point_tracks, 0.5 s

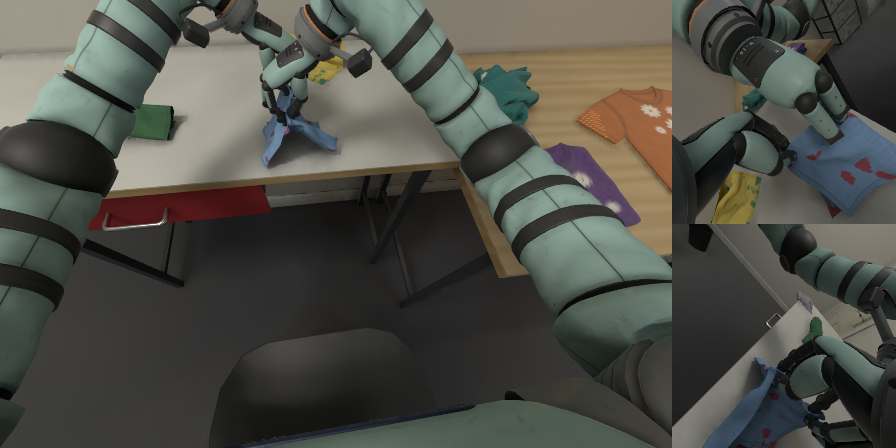R -80 -181 420, -4 44 90, -99 10 -9, 0, tips 13 36 103, 18 47 105, 2 47 105. L -88 -244 448, -3 44 90, -99 10 -9, 0, tips 16 -38 102, 16 -50 105, 5 -47 104. Base. Head -8 50. Camera 1244, 3 -44 -90
0: (275.8, 38.4, 0.313)
1: (294.2, 116.3, 0.421)
2: (282.4, 117.0, 0.419)
3: (0.013, 0.036, 0.103)
4: (0.018, 0.047, 0.105)
5: (0.002, 0.047, 0.105)
10: (274.1, 8.3, 0.340)
11: (280.9, 89.2, 0.447)
12: (292.0, 88.7, 0.449)
13: (0.016, -0.038, 0.102)
14: (0.016, -0.050, 0.105)
15: (0.005, -0.047, 0.104)
base: (0.000, 0.000, 0.000)
head: (-0.139, 0.872)

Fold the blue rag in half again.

0: (249.1, 9.5, 0.277)
1: (276.7, 102.8, 0.386)
2: (263.7, 103.5, 0.384)
3: (0.017, 0.065, 0.086)
4: (0.016, 0.024, 0.093)
5: (0.004, 0.036, 0.099)
10: (248.8, -21.0, 0.305)
11: (262.7, 74.6, 0.411)
12: (274.9, 74.0, 0.413)
13: (0.017, -0.063, 0.087)
14: (0.017, -0.029, 0.095)
15: (0.004, -0.039, 0.100)
